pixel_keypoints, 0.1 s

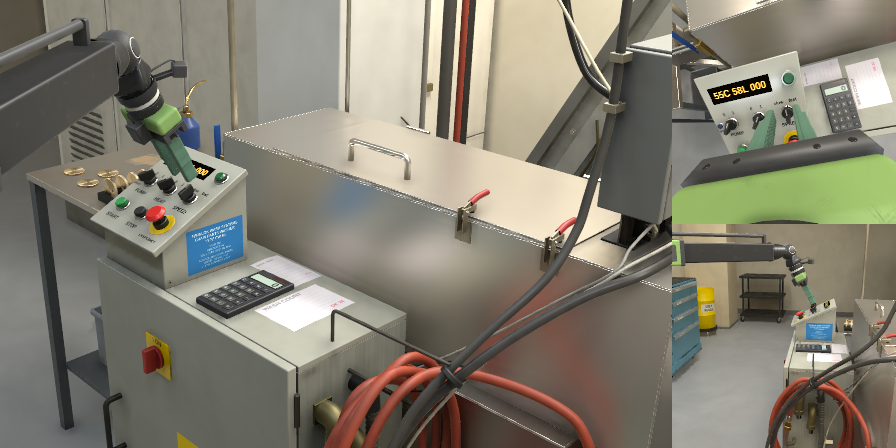R -272 -96 1571, 30 68 67, 71 32 -63, 30. Camera 1687, 1 -92 -39

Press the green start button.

R298335505324406502331412514
